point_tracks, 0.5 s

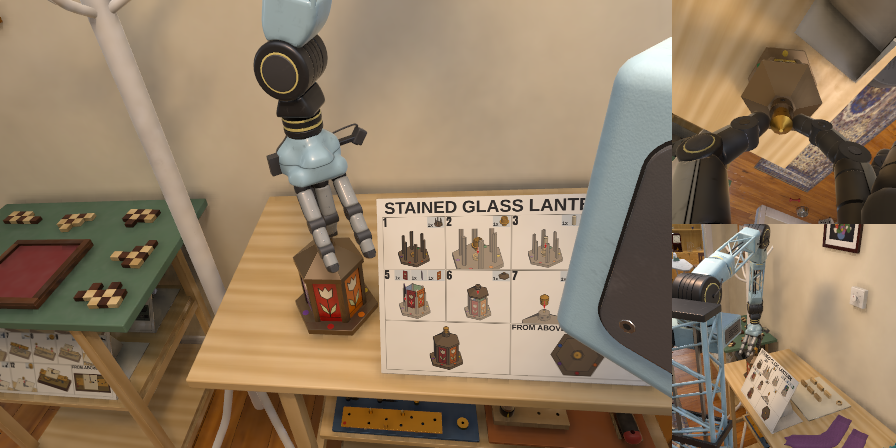R -25 -2 784, 13 79 60, 40 51 -76, 24, tips 0 -28 176, 30 125 157, 0 19 179, -30 121 160. Camera 680, -13 -79 -60
0: (309.2, 161.6, 0.712)
1: (315.8, 215.5, 0.801)
2: (325.3, 228.3, 0.767)
3: (0.000, -0.028, 0.176)
4: (0.030, 0.125, 0.157)
5: (0.000, 0.019, 0.179)
6: (-0.030, 0.121, 0.160)

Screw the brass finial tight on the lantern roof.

0: (308.7, 161.8, 0.712)
1: (319.6, 217.4, 0.795)
2: (320.2, 226.2, 0.774)
3: (0.000, -0.018, 0.173)
4: (0.030, 0.111, 0.168)
5: (0.000, 0.006, 0.173)
6: (-0.030, 0.111, 0.168)
